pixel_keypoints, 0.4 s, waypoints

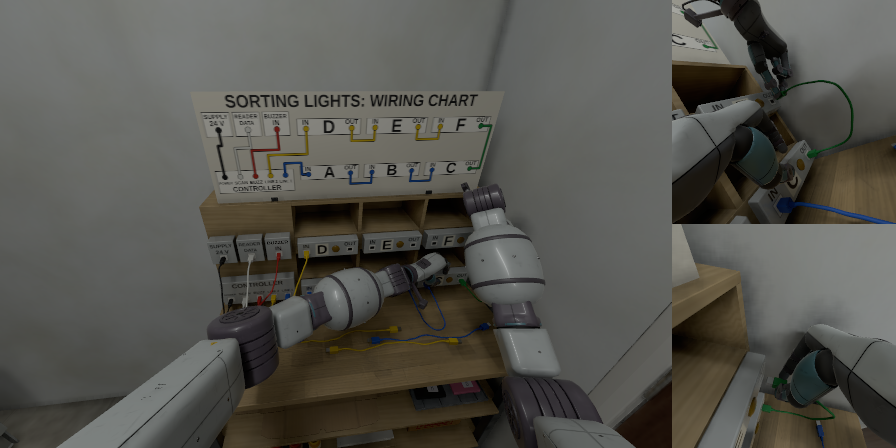R 488 71 826, -5 63 78, 100 4 3, 2, tips 21 42 154, 24 73 156, 9 55 79. L 375 185 881, 55 44 70, -61 79 -2, 11, tips 22 -36 153, 24 -80 155, 9 -55 93. Base. Head 0 29. Camera 695, 0 -88 -48

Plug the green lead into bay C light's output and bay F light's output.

R663493508641529503645529503t502510497i501490497m500500500 L593559500t500500500i500500500m500500500 B500500500
